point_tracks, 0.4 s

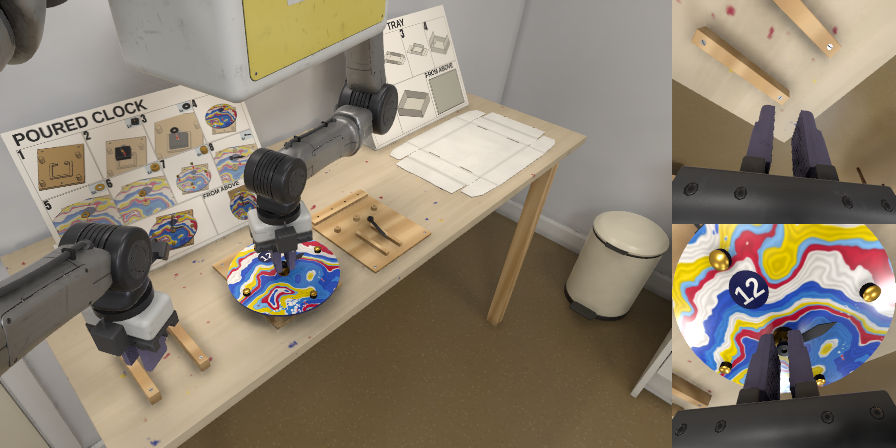R -93 62 818, -1 78 63, 94 -21 28, 12. L -255 170 626, -1 78 63, 96 19 -22, 20. Base. Camera 624, 1 -78 -63
0: (277.3, 203.0, 0.742)
1: (273.1, 260.4, 0.814)
2: (290.7, 256.1, 0.823)
10: (119.2, 288.5, 0.550)
11: (156.9, 354.2, 0.621)
12: (131.1, 346.7, 0.630)
base: (0.000, 0.000, 0.000)

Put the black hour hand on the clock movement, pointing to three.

0: (277.6, 206.8, 0.747)
1: (276.5, 262.8, 0.820)
2: (287.6, 260.1, 0.826)
10: (119.1, 288.4, 0.550)
11: (156.9, 354.2, 0.621)
12: (131.0, 346.7, 0.630)
